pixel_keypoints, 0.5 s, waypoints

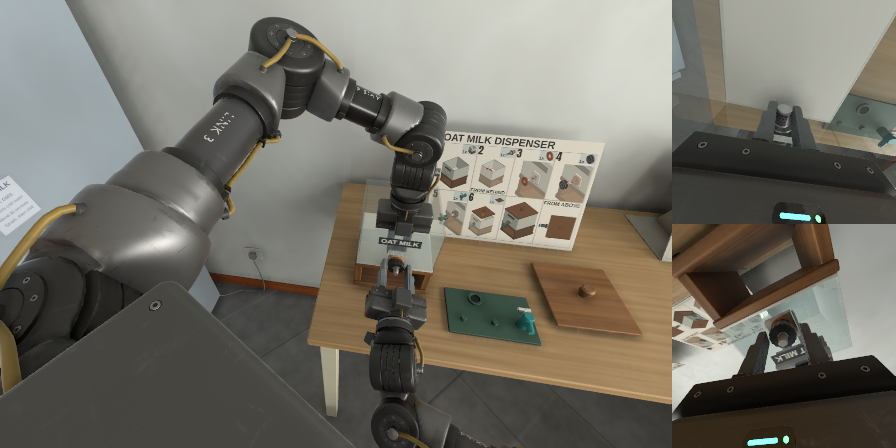R 131 97 637, 16 -70 70, -96 -26 -4, 44. L 141 55 674, -1 76 65, 99 11 -11, 21. Base. Camera 654, 0 -71 -71

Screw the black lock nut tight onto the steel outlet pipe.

R557641499569557465548574533 L568473499563535501554534497
